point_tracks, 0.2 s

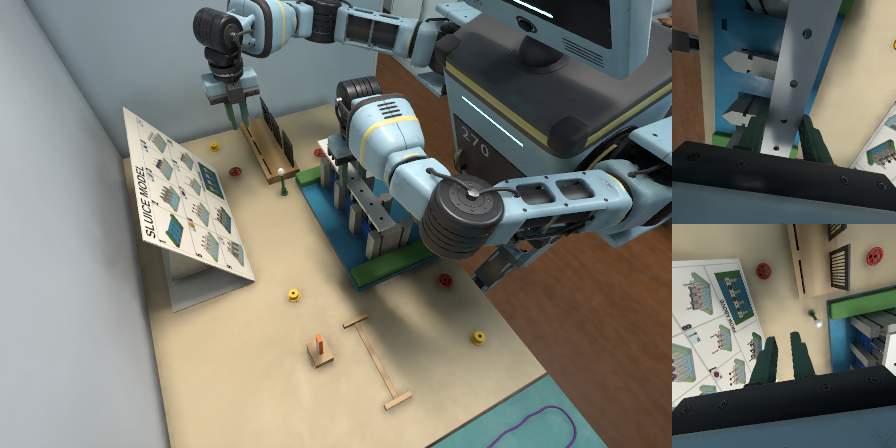R -232 -244 841, -2 62 79, 90 -33 28, 18. L 40 -110 826, -2 62 79, -90 33 -28, 39. Base. Camera 757, 1 -61 -79
0: (227.6, 73.6, 0.746)
1: (230.8, 123.2, 0.835)
2: (246.3, 119.3, 0.846)
10: (355.0, 134.6, 0.731)
11: (340.6, 179.9, 0.817)
12: (362.9, 172.5, 0.834)
base: (0.000, 0.000, 0.000)

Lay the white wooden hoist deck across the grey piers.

0: (227.7, 73.7, 0.746)
1: (230.8, 123.2, 0.835)
2: (246.3, 119.3, 0.846)
10: (355.2, 136.2, 0.735)
11: (342.8, 180.2, 0.823)
12: (361.4, 173.9, 0.836)
